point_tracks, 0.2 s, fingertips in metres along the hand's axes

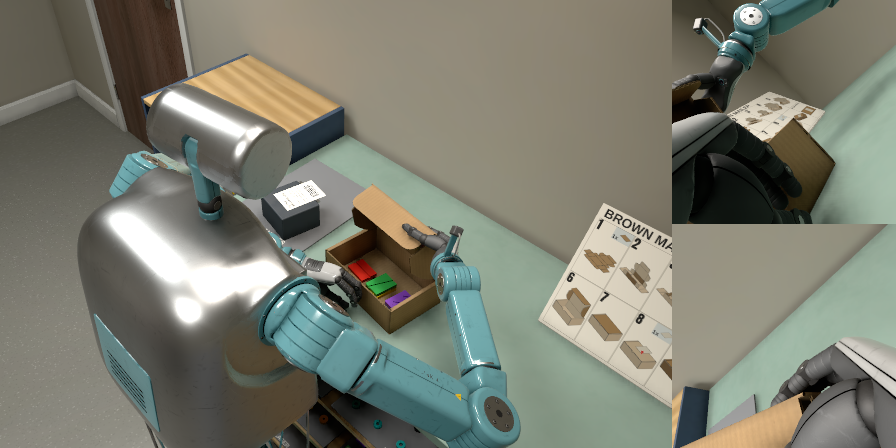R 175 15 1383, -65 -46 61, 66 6 75, 48, tips 18 13 126, 21 69 124, 4 82 125. L 30 178 1462, 59 71 39, -75 29 60, 12, tips 16 -34 124, 21 -60 125, 4 -61 125. Base. Camera 1146, 0 -74 -67
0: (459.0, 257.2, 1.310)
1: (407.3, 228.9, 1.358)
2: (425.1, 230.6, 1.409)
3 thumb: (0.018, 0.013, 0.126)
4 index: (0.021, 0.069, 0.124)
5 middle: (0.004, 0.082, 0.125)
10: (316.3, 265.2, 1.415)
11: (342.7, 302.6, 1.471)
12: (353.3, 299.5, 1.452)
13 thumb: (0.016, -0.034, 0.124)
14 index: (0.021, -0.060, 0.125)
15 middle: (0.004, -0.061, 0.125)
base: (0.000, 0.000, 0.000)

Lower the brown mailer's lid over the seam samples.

0: (457.4, 259.5, 1.314)
1: (409.9, 232.3, 1.374)
2: (421.1, 232.2, 1.402)
3 thumb: (0.016, 0.041, 0.119)
4 index: (0.021, 0.054, 0.120)
5 middle: (0.004, 0.063, 0.121)
10: (316.6, 265.0, 1.416)
11: (342.8, 302.5, 1.472)
12: (353.5, 299.4, 1.453)
14 index: (0.021, -0.060, 0.126)
15 middle: (0.004, -0.060, 0.125)
